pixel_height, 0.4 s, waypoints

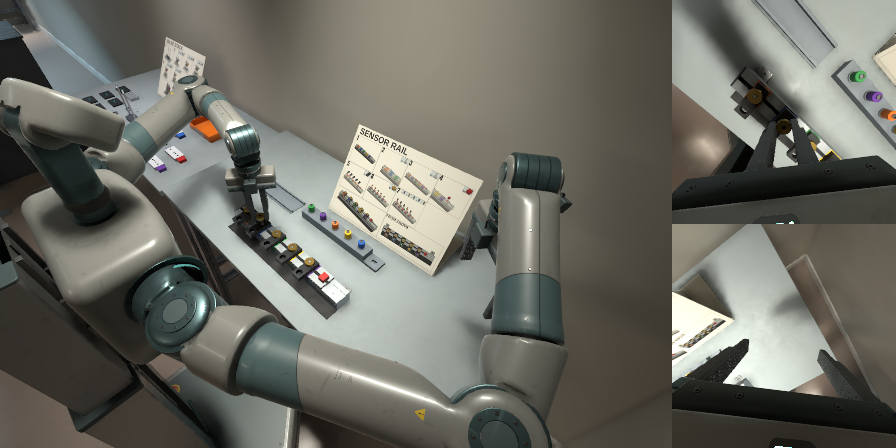R 276 570 394, 0 100 0, 7 0 -100, 128. L -238 717 743, 0 100 0, 99 0 12, 27. Base. Camera 814, -1 71 70, 100 1 0

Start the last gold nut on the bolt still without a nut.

R477281244500500500500 L259215094500500500473 B500500500
